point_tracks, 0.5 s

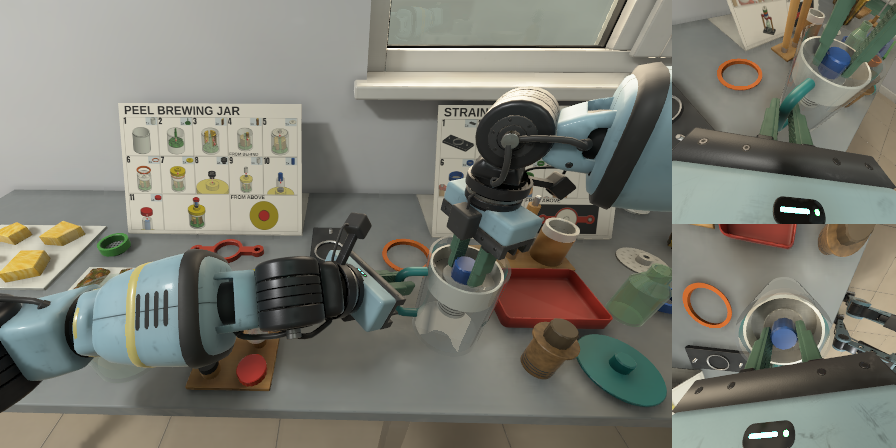R 190 65 444, 0 80 60, 36 57 -74, 33. L 100 92 472, 72 8 69, 57 50 -66, 14. Base. Camera 468, 0 -79 -61
0: (490.5, 197.6, 0.372)
1: (453.4, 255.6, 0.464)
2: (477.8, 280.1, 0.425)
10: (345.6, 287.3, 0.389)
11: (407.6, 289.3, 0.461)
12: (392.1, 275.6, 0.483)
base: (0.000, 0.000, 0.000)

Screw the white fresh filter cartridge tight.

0: (491.0, 198.0, 0.372)
1: (465.0, 262.8, 0.452)
2: (465.3, 272.6, 0.436)
10: (345.9, 287.4, 0.388)
11: (404.3, 286.4, 0.465)
12: (395.1, 278.2, 0.478)
